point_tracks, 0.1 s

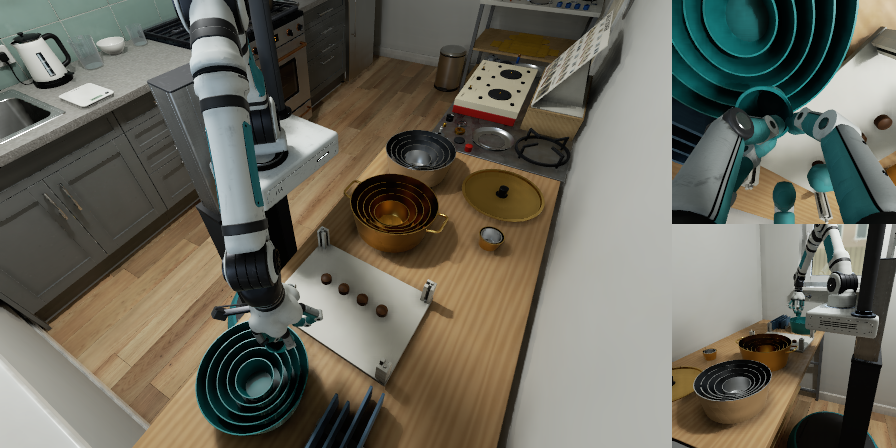R -104 221 701, 9 63 77, 72 -57 39, 29, tips 0 -13 146, 14 -4 147, 16 22 108, -16 22 108, -15 -4 147. Base. Camera 835, -3 -67 -74
0: (271.6, 303.5, 0.608)
1: (275.8, 337.8, 0.691)
2: (294.1, 321.5, 0.710)
3: (0.000, -0.013, 0.146)
4: (0.014, -0.004, 0.147)
5: (0.016, 0.022, 0.108)
6: (-0.016, 0.022, 0.108)
7: (-0.015, -0.004, 0.147)
base: (0.000, 0.000, 0.000)

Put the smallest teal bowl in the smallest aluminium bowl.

0: (299.0, 289.1, 0.627)
1: (302.2, 321.6, 0.712)
2: (314.0, 311.1, 0.725)
3: (0.000, 0.002, 0.137)
4: (0.012, -0.013, 0.147)
5: (0.016, 0.022, 0.109)
7: (-0.013, -0.015, 0.147)
